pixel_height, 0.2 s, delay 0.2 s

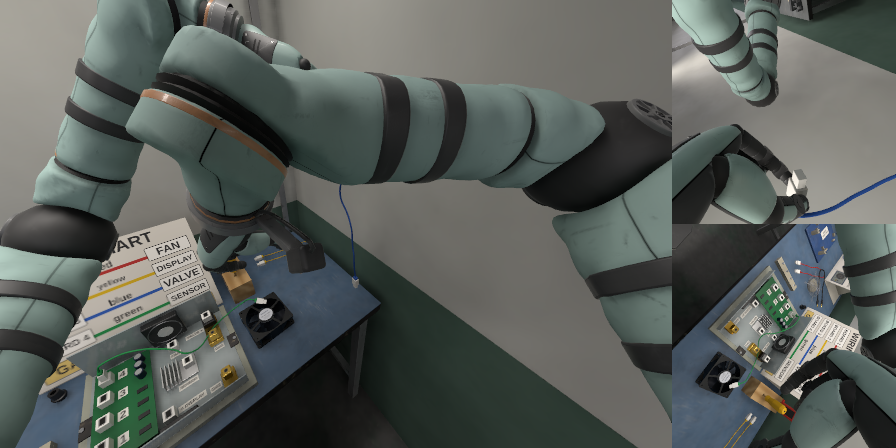R -103 205 226, 23 73 64, -90 42 -16, 33, tips 13 8 104, 13 71 105, 6 36 63. L -20 31 374, 60 41 68, -75 0 66, 5, tips 13 -26 104, 13 -50 105, 5 -38 53. Base. Camera 643, 0 57 82, 100 0 0

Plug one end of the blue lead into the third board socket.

R259254438500500500501t500500500i500500500m500500500 L322095612500500500495t501493498i501508498m500500500 B500500500
